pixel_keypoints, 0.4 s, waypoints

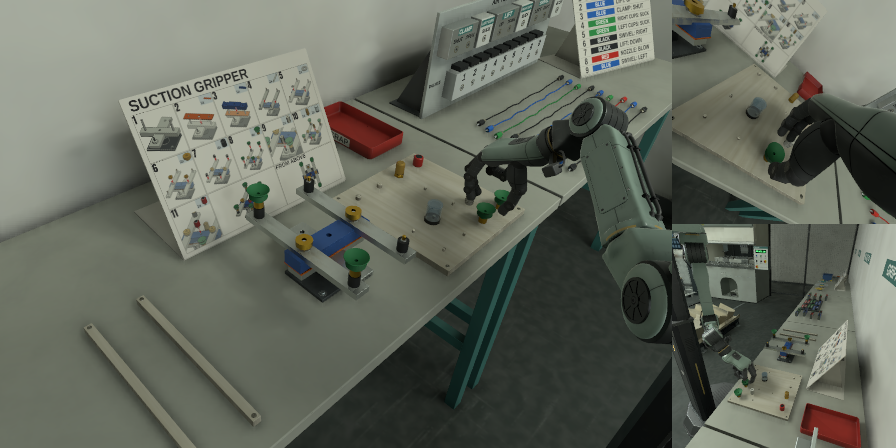R 310 -51 1073, -8 74 67, -71 -51 48, 49, tips 20 22 148, 31 90 150, 8 90 149, -13 49 79. Base. Camera 669, 6 -78 -62

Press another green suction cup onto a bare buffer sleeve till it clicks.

R668392504666479503635452505t500500500i500500500m500500500r500500500 B500500500
